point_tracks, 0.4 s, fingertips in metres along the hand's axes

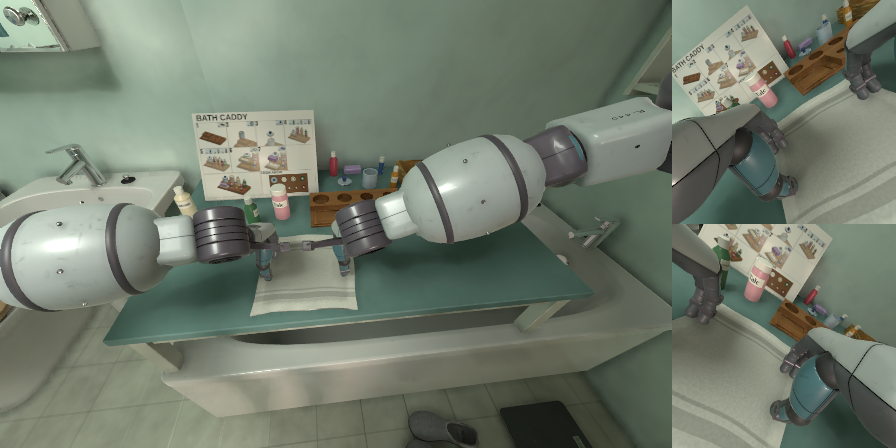R 18 95 648, 0 74 67, -6 -67 74, 52, tips 21 22 153, 30 94 154, 6 95 154. L -176 104 637, 0 74 67, 6 67 -74, 52, tips 21 -22 154, 30 -94 155, 6 -94 154. Base. Head -6 41. Camera 527, 0 -75 -66
0: (342.8, 225.7, 0.567)
1: (342.9, 269.0, 0.621)
2: (340.7, 248.2, 0.674)
3 thumb: (0.021, 0.022, 0.153)
4 index: (0.030, 0.094, 0.154)
5 middle: (0.006, 0.095, 0.154)
10: (259.1, 229.7, 0.557)
11: (266.7, 273.4, 0.611)
12: (270.5, 252.0, 0.664)
13 thumb: (0.021, -0.022, 0.154)
14 index: (0.030, -0.094, 0.155)
15 middle: (0.006, -0.094, 0.154)
base: (0.000, 0.000, 0.000)
head: (-0.099, 0.722)

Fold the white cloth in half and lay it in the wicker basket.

0: (342.4, 227.4, 0.571)
1: (342.5, 270.4, 0.625)
2: (340.3, 249.5, 0.678)
5 middle: (0.006, 0.094, 0.154)
10: (259.1, 231.6, 0.560)
11: (266.7, 274.8, 0.615)
12: (270.5, 253.5, 0.667)
13 thumb: (0.021, -0.024, 0.153)
14 index: (0.030, -0.093, 0.155)
